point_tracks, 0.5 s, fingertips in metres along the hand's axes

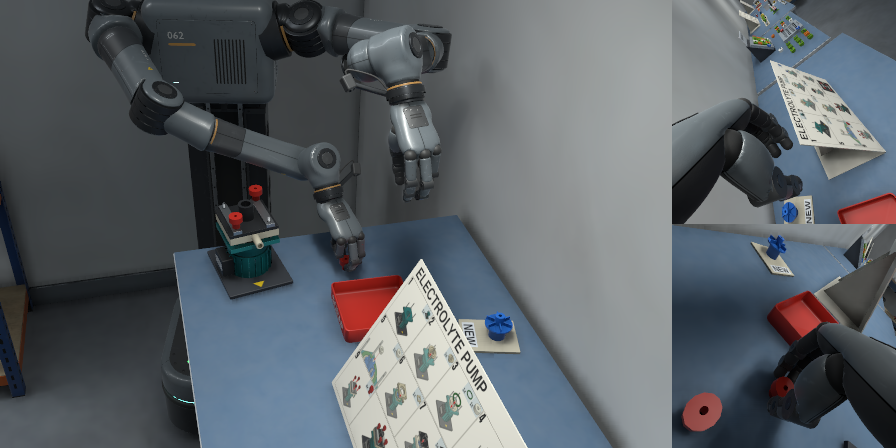R 25 74 1695, -2 81 58, 48 52 -71, 23, tips 16 26 124, 25 64 125, 6 67 124, -14 43 56. L 118 -66 1309, -1 81 58, -35 -55 76, 33, tips 16 -22 124, 26 -72 125, 6 -72 125, -13 -41 67. Base. Camera 1066, 2 -82 -58
0: (348.5, 211.9, 1.625)
1: (341.8, 251.8, 1.710)
2: (351.4, 262.8, 1.680)
3 thumb: (0.016, 0.026, 0.124)
4 index: (0.025, 0.064, 0.125)
5 middle: (0.006, 0.067, 0.124)
6 ring: (-0.014, 0.043, 0.056)
10: (410.5, 120.3, 1.238)
11: (398.9, 175.9, 1.329)
12: (412.1, 192.2, 1.288)
13 thumb: (0.016, -0.022, 0.124)
14 index: (0.026, -0.072, 0.125)
15 middle: (0.006, -0.072, 0.125)
16 ring: (-0.013, -0.041, 0.067)
base: (0.000, 0.000, 0.000)

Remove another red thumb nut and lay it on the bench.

0: (348.9, 203.8, 1.612)
1: (339.6, 242.3, 1.704)
2: (354.3, 257.6, 1.661)
3 thumb: (0.017, 0.018, 0.124)
4 index: (0.026, 0.076, 0.125)
5 middle: (0.006, 0.075, 0.124)
6 ring: (-0.013, 0.041, 0.065)
10: (410.5, 120.3, 1.238)
11: (398.8, 175.8, 1.329)
12: (412.1, 192.3, 1.288)
13 thumb: (0.017, -0.022, 0.124)
14 index: (0.025, -0.072, 0.125)
